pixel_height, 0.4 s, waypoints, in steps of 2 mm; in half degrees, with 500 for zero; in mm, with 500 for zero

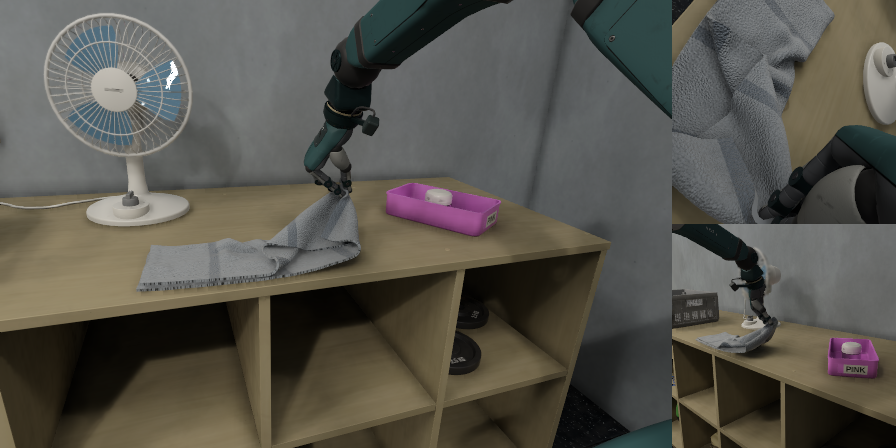R 20 206 772, 44 82 37, -90 42 14, 0, tips 12 39 125, 22 49 125, 1 52 126. Camera 993, 1 34 94, 100 -4 0

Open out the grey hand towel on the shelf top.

R372210369500504496500t507535483i496479489m504488494
